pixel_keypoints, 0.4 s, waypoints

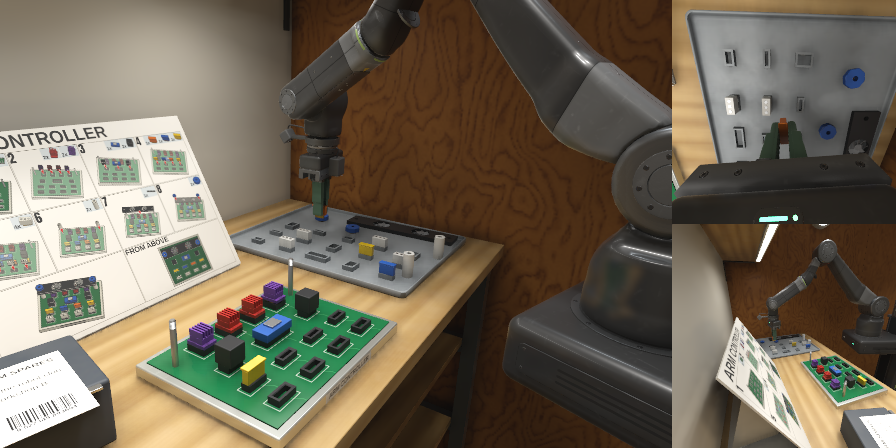R -33 -33 1034, -4 95 32, 42 -28 86, 11. Base. Camera 375, 4 -95 -32

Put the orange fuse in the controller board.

R484405366482502374483497369 B500500500
